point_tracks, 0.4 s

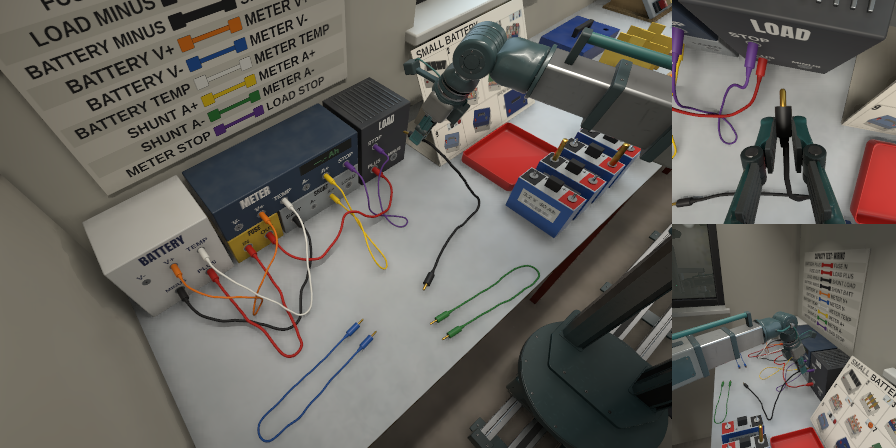R 187 -200 802, -23 39 89, 63 -64 44, 14. Base. Camera 700, -6 -60 -80
0: (445.9, 95.6, 0.695)
1: (414.7, 137.5, 0.795)
2: (422.7, 129.5, 0.810)
base: (0.000, 0.000, 0.000)

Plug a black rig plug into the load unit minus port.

0: (430.2, 127.0, 0.788)
1: (407.4, 156.8, 0.895)
2: (413.2, 153.0, 0.902)
